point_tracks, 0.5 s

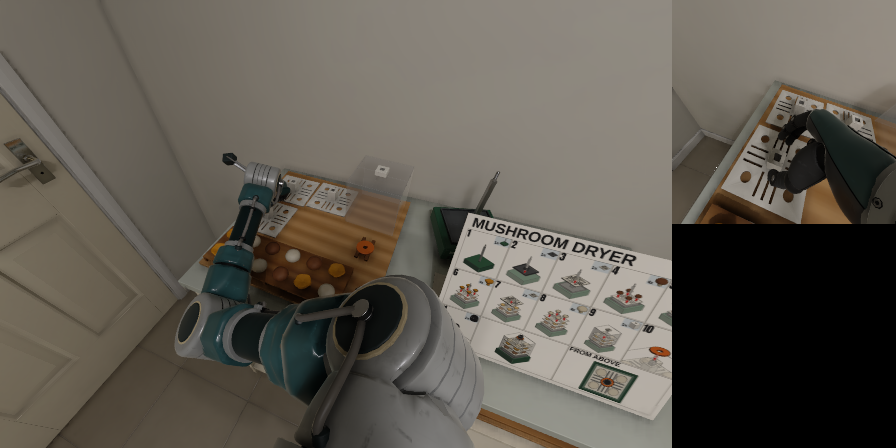R -221 -72 809, -41 54 73, 37 -64 68, 46, tips 15 16 125, 24 77 125, 6 77 125, -10 40 66, -21 39 60. Base. Head -68 45. Camera 613, 0 -71 -71
0: (273.0, 173.6, 0.721)
1: (257.7, 206.1, 0.787)
2: (269.4, 193.8, 0.831)
3: (0.015, 0.016, 0.125)
4: (0.024, 0.077, 0.125)
5: (0.006, 0.077, 0.125)
6: (-0.010, 0.040, 0.066)
7: (-0.021, 0.039, 0.060)
base: (0.000, 0.000, 0.000)
head: (-1.186, 0.785)

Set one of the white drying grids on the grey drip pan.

0: (273.8, 174.7, 0.723)
1: (257.8, 205.5, 0.792)
2: (269.7, 192.9, 0.835)
7: (-0.021, 0.039, 0.059)
